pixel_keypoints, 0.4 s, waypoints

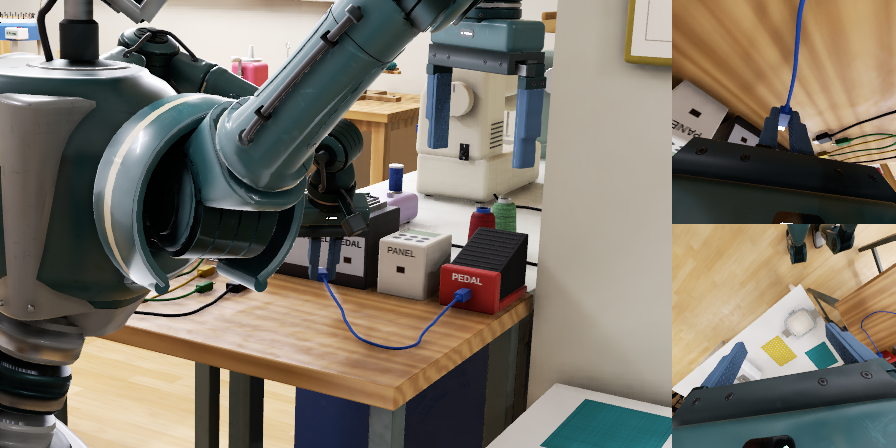R 138 -76 1078, -3 97 23, -58 -21 79, 110. L -20 67 1639, -9 84 54, -98 1 -19, 15. Base. Camera 501, 3 -97 -23

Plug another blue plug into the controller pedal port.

R649193500 L487457519484557522497560515 B500500500
